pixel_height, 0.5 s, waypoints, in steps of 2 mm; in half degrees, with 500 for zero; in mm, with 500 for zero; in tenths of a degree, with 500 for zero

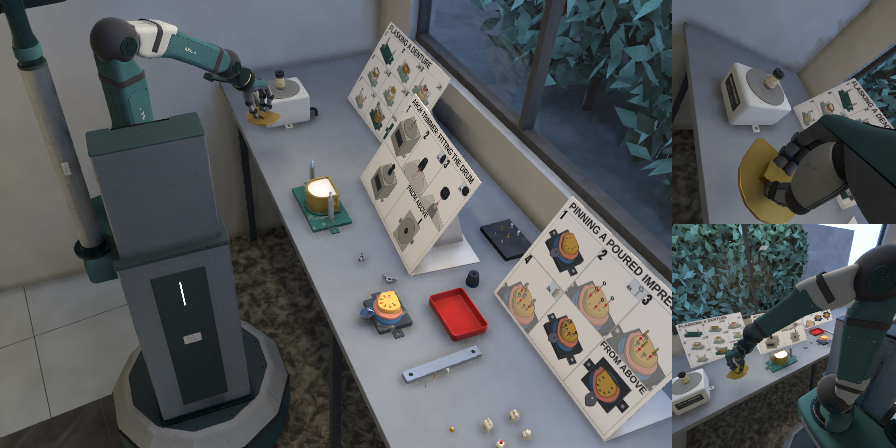R -220 971 1614, 6 100 0, 54 -3 84, 18, tips 15 32 124, 22 64 125, 4 65 125. Base. Camera 1940, 0 66 75, 100 0 0

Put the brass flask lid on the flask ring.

R303138484498551498485t504530487i499479492m500488495 B500500500
